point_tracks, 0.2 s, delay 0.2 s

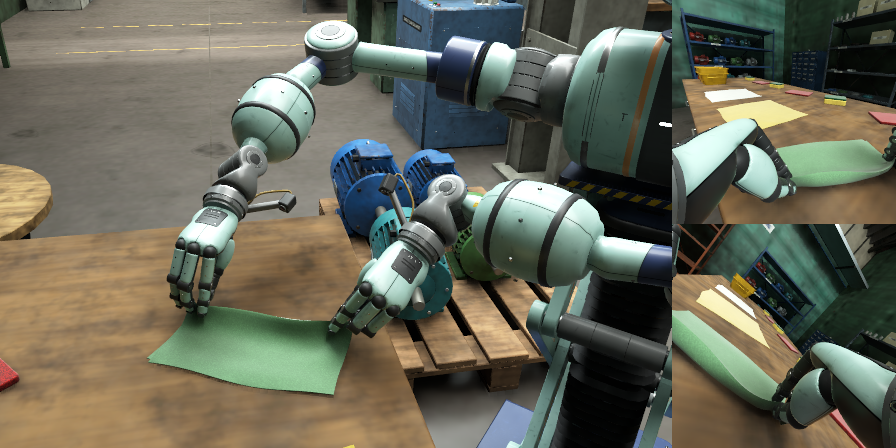R -185 110 840, -20 98 4, -18 1 -98, 0, tips 15 38 125, 22 51 126, 3 48 125, -12 47 122. L 2 130 802, -62 69 36, 19 -31 93, 0, tips 16 -38 125, 16 -52 126, 7 -44 67, -10 -42 59. Camera 521, 0 -88 -47
0: (215.9, 217.7, 0.835)
1: (201.6, 303.1, 0.850)
2: (195.8, 305.1, 0.830)
3: (0.015, 0.038, 0.125)
4: (0.022, 0.051, 0.126)
5: (0.003, 0.048, 0.125)
6: (-0.012, 0.047, 0.122)
10: (397.8, 261.3, 0.759)
11: (338.2, 319.8, 0.812)
12: (335.3, 326.9, 0.793)
13: (0.016, -0.038, 0.125)
14: (0.016, -0.052, 0.126)
15: (0.007, -0.044, 0.067)
16: (-0.010, -0.042, 0.059)

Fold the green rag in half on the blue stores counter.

0: (217.0, 218.9, 0.840)
1: (203.1, 303.7, 0.856)
2: (197.3, 305.7, 0.836)
3: (0.016, 0.050, 0.121)
4: (0.021, 0.042, 0.122)
5: (0.004, 0.045, 0.124)
6: (-0.012, 0.048, 0.122)
10: (398.5, 262.1, 0.765)
11: (339.2, 320.2, 0.818)
12: (336.4, 327.2, 0.799)
13: (0.015, -0.046, 0.123)
14: (0.018, -0.044, 0.124)
15: (0.007, -0.045, 0.066)
